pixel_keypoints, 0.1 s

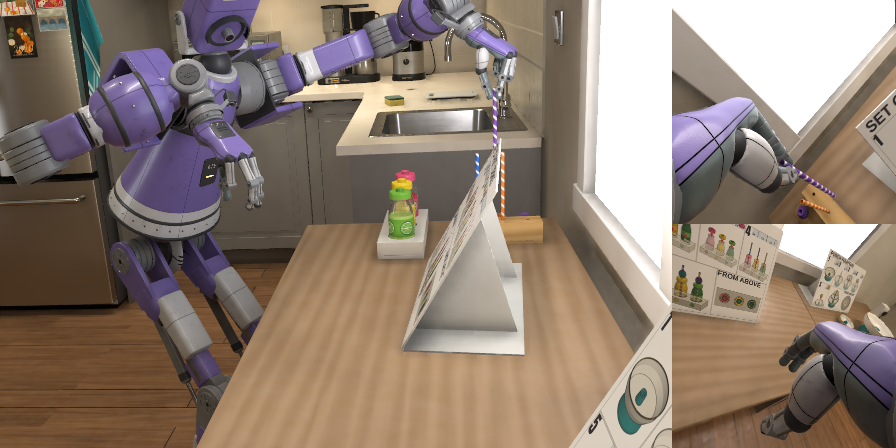R -169 -46 1334, 6 96 29, 65 18 -74, 67, tips 15 6 125, 24 88 126, 7 88 125, -10 40 66. L 335 -274 1586, 7 96 28, -90 -7 44, 0, tips 16 -34 125, 17 -51 125, 6 -46 62, -11 -43 56. Base. Camera 548, -6 -96 -28

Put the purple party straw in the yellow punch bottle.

R397358500389453502418465499t500500500i500500500r500500500 L646209502642297502651297502t502487496i500504498m500500500r500500500 B500500500
